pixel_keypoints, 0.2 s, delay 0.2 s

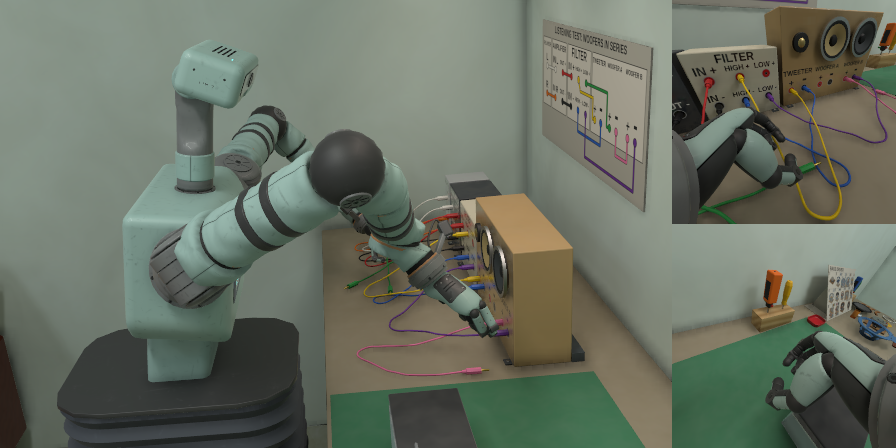R 229 166 1187, 45 72 53, 47 31 -83, 12, tips 14 23 90, 14 56 92, 5 37 62. L 130 94 1819, 3 92 -40, -99 7 8, 12, tips 14 -22 90, 14 -56 92, 5 -37 63. Base. Camera 1562, -9 -94 -33

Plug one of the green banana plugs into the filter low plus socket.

R616578500637649501651664498t500500500i500500500m500500500 L550497488545567487561565487t500500500i499500500m500501500 B500500500
